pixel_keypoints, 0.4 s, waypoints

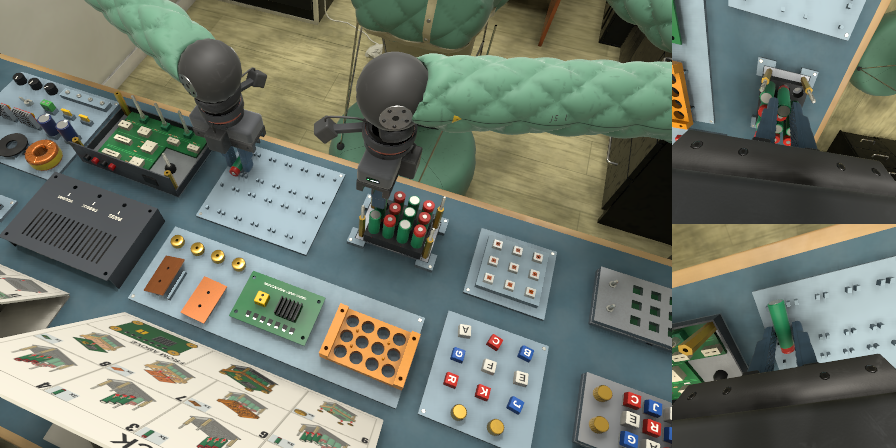R -175 -113 869, 3 51 86, 93 31 -21, 23. L 70 -46 735, 2 52 86, 37 -80 47, 17. Base. Camera 698, -1 -52 -86

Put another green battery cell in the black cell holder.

R388336500 L550378505545447499542462510 B500500500
